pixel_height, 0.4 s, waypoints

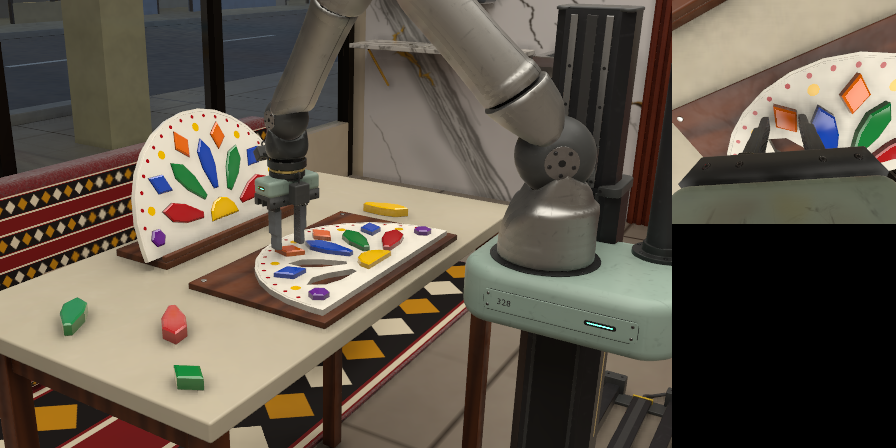R -84 479 1321, 0 100 0, 76 0 65, 41. Base. Camera 527, 0 32 95, 100 -1 0

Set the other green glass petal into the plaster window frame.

R256236067500511500521 B500500500
